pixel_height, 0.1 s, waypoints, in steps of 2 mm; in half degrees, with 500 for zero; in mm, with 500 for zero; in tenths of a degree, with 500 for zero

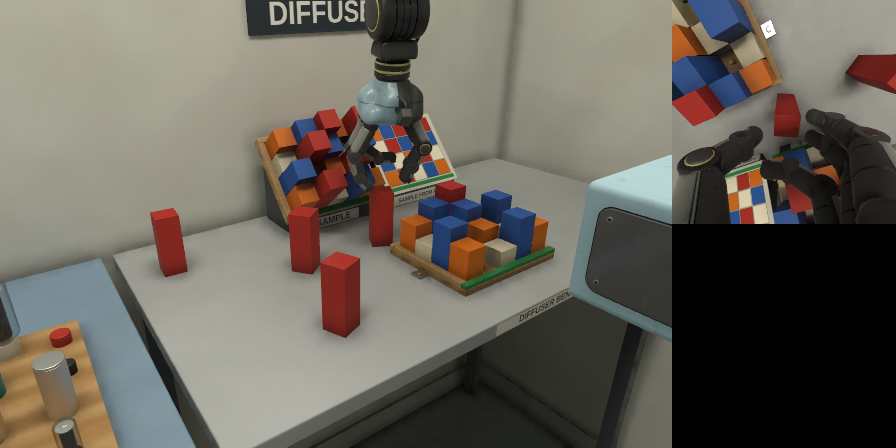R 85 282 880, -4 99 13, -99 -2 -12, 56, tips 0 -41 176, 30 37 178, 0 39 178, -30 -17 149. Base. Camera 1286, -1 40 92, 100 2 0

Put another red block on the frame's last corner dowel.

R381186488501501500501t500500500i500499500m500500500r500500499 B500500501
